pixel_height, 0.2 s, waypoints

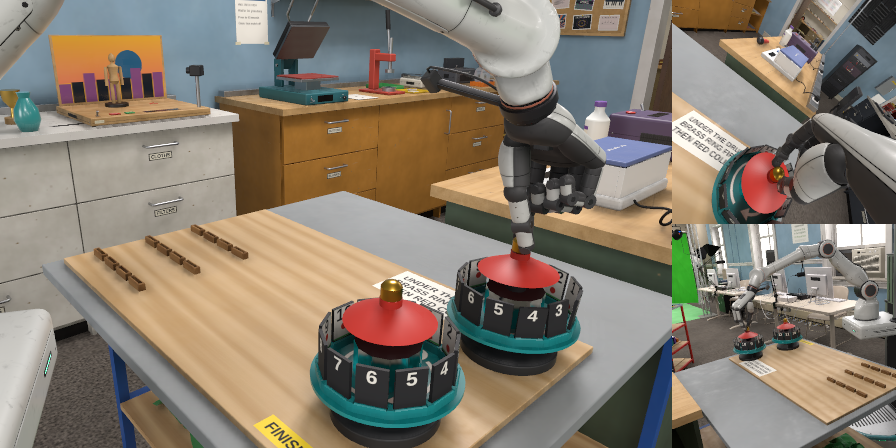R 268 268 712, -2 100 -4, 74 4 68, 1, tips 9 51 177, 35 82 179, 9 63 102, -14 59 91, -31 57 82. Base. Camera 465, 1 34 94, 100 -2 0

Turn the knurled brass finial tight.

R523234196500500500499t512508497i493490495m500500499r500500499l500500500 B500500500
